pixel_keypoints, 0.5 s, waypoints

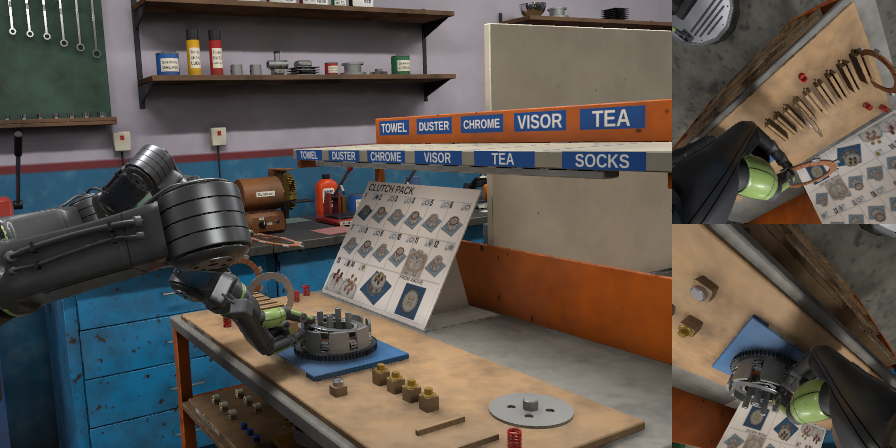R -48 168 1154, 83 -7 56, -9 96 25, 0, tips 16 41 124, 17 52 125, 6 45 62, -10 43 56, -22 41 51. L -168 26 1298, 89 10 45, 10 -99 1, 0, tips 15 -40 124, 17 -53 125, 6 -45 62, -10 -43 56, -22 -42 51. Base. Camera 398, -5 -99 -14

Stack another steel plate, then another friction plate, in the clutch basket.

R406666500471641500470657500t502511496i501490496m500500500r500500500l501499501 L348510500t501490497i501510496m500500500r500500500l501501500 B500500500
